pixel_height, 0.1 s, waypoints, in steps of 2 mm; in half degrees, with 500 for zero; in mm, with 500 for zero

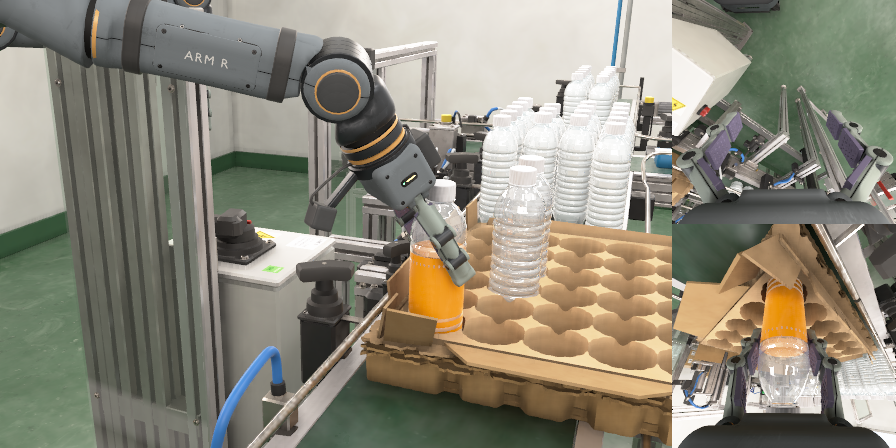R 114 261 694, 49 85 20, -36 0 93, 53. L -252 211 1251, 0 100 0, -36 0 93, 106. Camera 1194, 0 30 95, 100 0 0

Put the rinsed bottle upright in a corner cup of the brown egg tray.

R442259466501500499492 L197125491500500500500
